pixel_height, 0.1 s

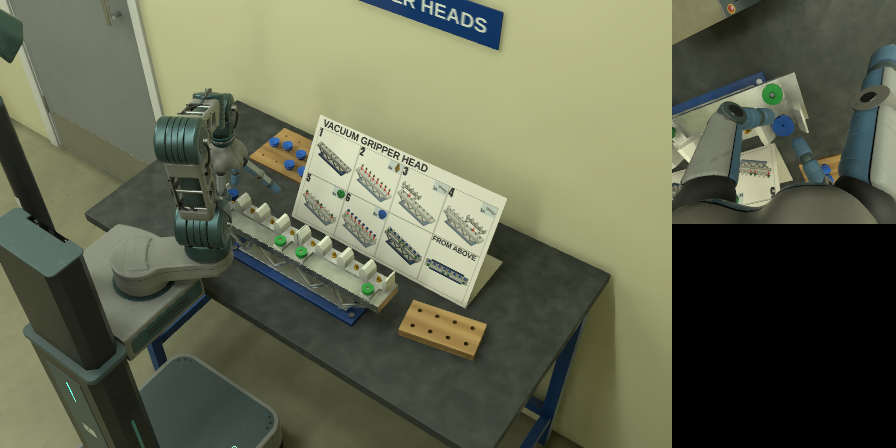R -316 1411 1525, 0 100 0, 21 0 98, 39, tips 0 -30 157, 124 0 138, 0 29 157, -124 0 138. Base. Camera 1579, -2 71 70, 100 3 0

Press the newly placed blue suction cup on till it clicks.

R230186173500500500501i500500499m500501500r500500500 B500500500
